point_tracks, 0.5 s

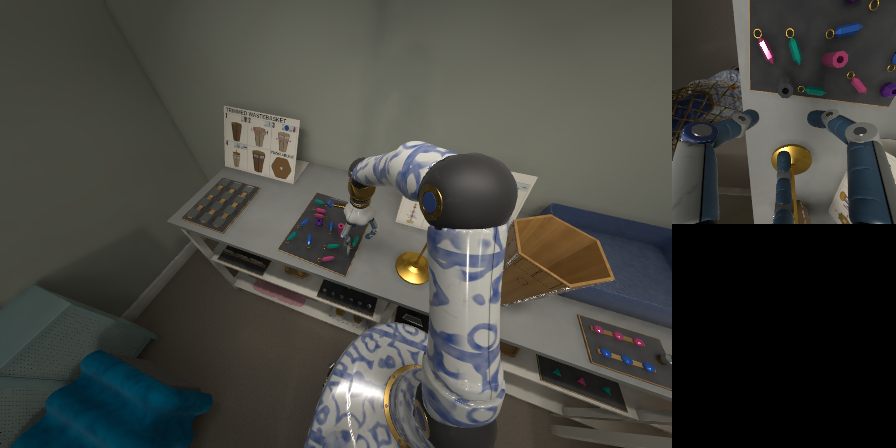R 69 30 756, 1 62 78, 72 -54 43, 61, tips 0 -40 147, 33 19 147, -32 19 147. Base. Head 20 52. Camera 1609, 0 -61 -79
0: (358.4, 207.6, 0.662)
1: (347.2, 238.8, 0.739)
2: (363.8, 225.3, 0.773)
3: (0.000, -0.040, 0.147)
4: (0.033, 0.019, 0.147)
5: (-0.032, 0.019, 0.147)
base: (0.000, 0.000, 0.000)
head: (0.348, 0.908)

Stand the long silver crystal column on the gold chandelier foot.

0: (350.1, 213.5, 0.705)
1: (340.5, 239.6, 0.789)
2: (356.1, 231.5, 0.810)
3: (0.000, -0.035, 0.146)
4: (0.031, 0.017, 0.147)
5: (-0.030, 0.018, 0.147)
